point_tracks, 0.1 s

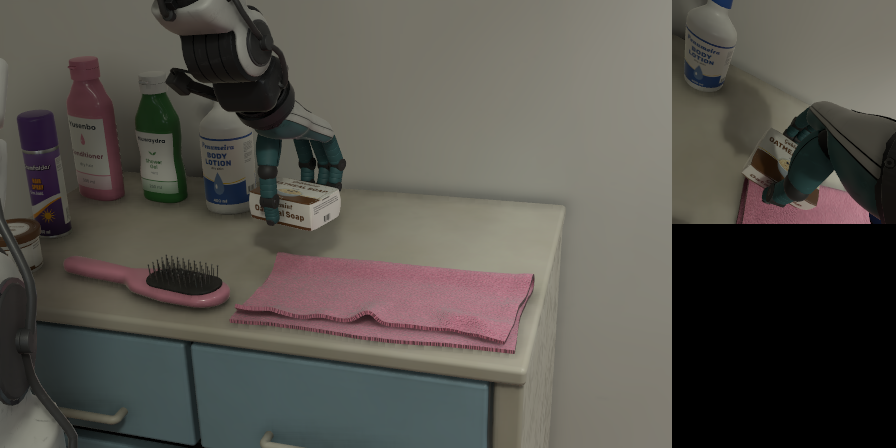R -48 -27 1078, 4 92 38, 55 -34 76, 55, tips 16 5 125, 21 75 125, 4 75 125, -13 75 121. Camera 1305, -4 -92 -38
0: (287.8, 100.4, 1.032)
1: (274.9, 210.5, 1.050)
2: (312.6, 189.9, 1.107)
3: (0.016, 0.005, 0.125)
4: (0.021, 0.075, 0.125)
5: (0.004, 0.075, 0.125)
6: (-0.013, 0.075, 0.121)

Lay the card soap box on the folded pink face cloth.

0: (312.9, 105.7, 1.005)
1: (303.9, 216.6, 1.027)
2: (330.2, 198.8, 1.076)
3: (0.016, 0.037, 0.121)
4: (0.020, 0.058, 0.122)
5: (0.004, 0.064, 0.123)
6: (-0.012, 0.072, 0.121)
